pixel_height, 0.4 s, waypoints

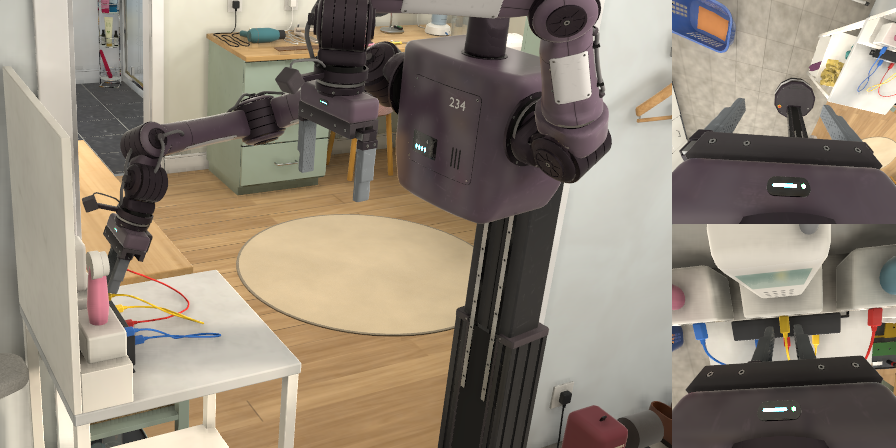R -368 840 1568, -30 94 -17, -49 0 87, 28. L 29 441 1163, 0 100 0, -61 0 79, 110. Base. Camera 968, 3 40 92, 100 -7 0

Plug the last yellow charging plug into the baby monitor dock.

R149261159500500500545 L333176528500500500500 B500500500
